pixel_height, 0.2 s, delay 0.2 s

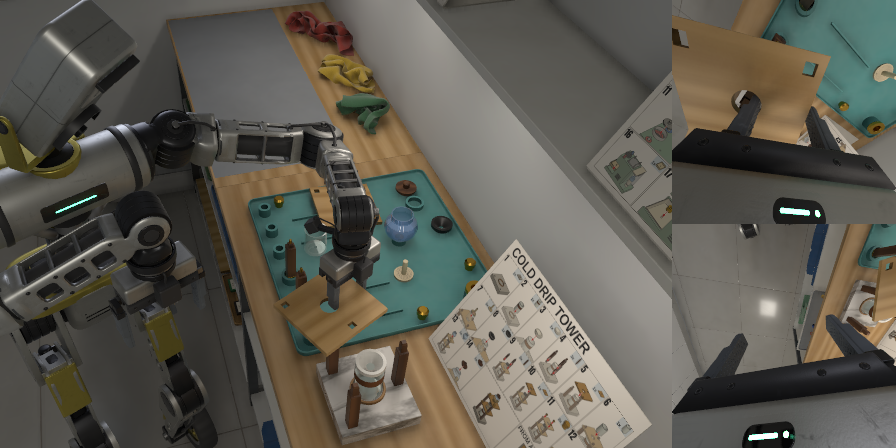R -230 844 658, 0 100 0, 77 0 63, 110. L 60 1010 860, 0 100 0, 74 0 67, 62. Base. Camera 1205, 3 69 72, 100 -4 0

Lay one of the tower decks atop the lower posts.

R164318361 L351299199500464500481 B500500500
